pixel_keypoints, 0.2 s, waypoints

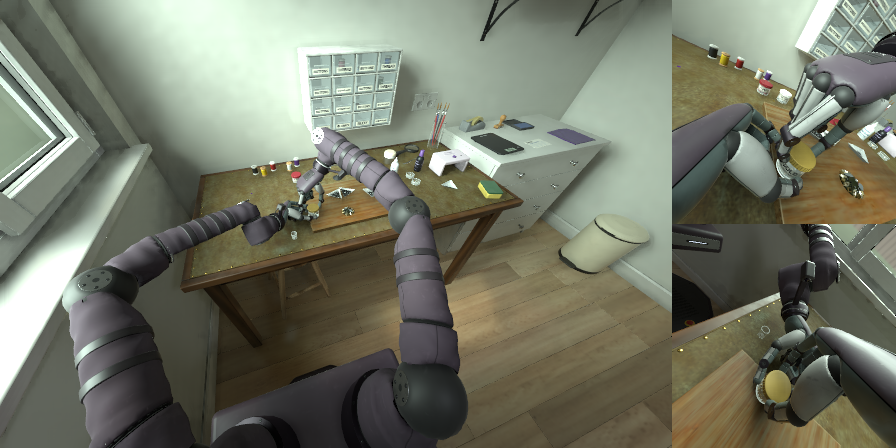R -92 -64 863, 0 70 71, -87 35 -35, 26, tips 15 11 140, 16 66 140, 7 37 66, -9 37 57, -23 36 52. L -96 -48 887, 84 4 55, 39 66 -65, 23, tips 14 -11 140, 14 -61 141, 7 -38 65, -10 -37 57, -23 -36 51. Camera 628, 0 -70 -71

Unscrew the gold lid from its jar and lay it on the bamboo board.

R473434498479471495472475502t501514499i501486496m500499501r500500500l500499501 L446477500476483507473477495t502483498i502517494m500500500r500500500l500501501
